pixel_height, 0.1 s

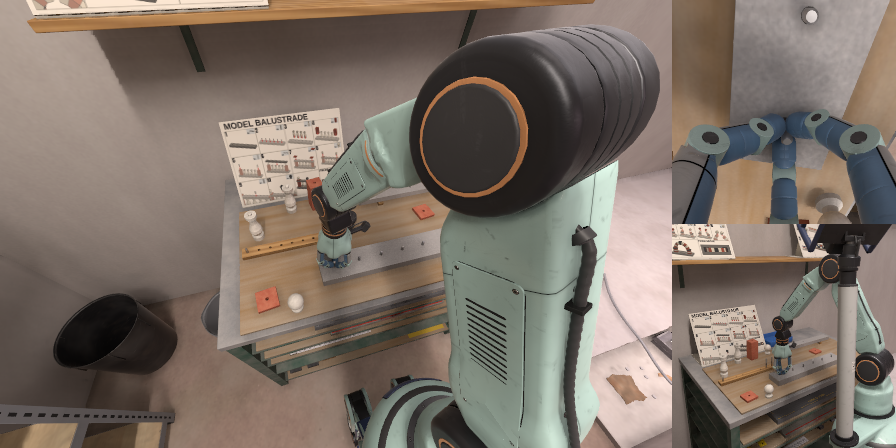R -3 587 350, 0 100 0, -7 0 -100, 3, tips 0 -8 146, 9 5 146, -9 5 146. Base. Head -14 50. Camera 646, 0 77 64, 100 0 0

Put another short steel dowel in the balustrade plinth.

R334261057500500500497t500507496i489495494m511495494 B500500500 E500500
